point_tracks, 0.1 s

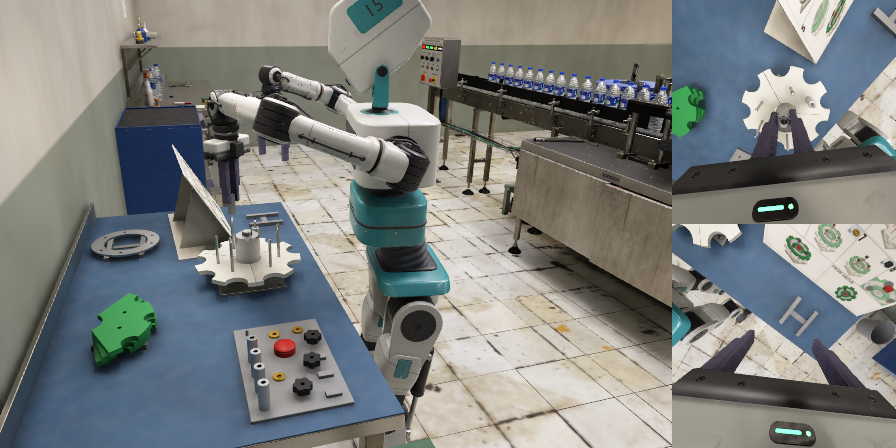R -213 -238 1781, -1 93 37, -73 -26 63, 108. L -288 -72 1437, 0 93 36, 53 -31 79, 21. Base. Camera 699, 1 -93 -37
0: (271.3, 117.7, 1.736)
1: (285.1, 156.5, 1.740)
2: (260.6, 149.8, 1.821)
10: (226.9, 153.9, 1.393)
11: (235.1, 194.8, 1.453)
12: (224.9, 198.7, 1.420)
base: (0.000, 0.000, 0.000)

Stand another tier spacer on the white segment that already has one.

0: (271.4, 117.8, 1.736)
1: (285.1, 156.5, 1.740)
2: (260.6, 149.9, 1.821)
10: (226.5, 153.8, 1.426)
11: (231.7, 194.6, 1.478)
12: (226.7, 196.5, 1.462)
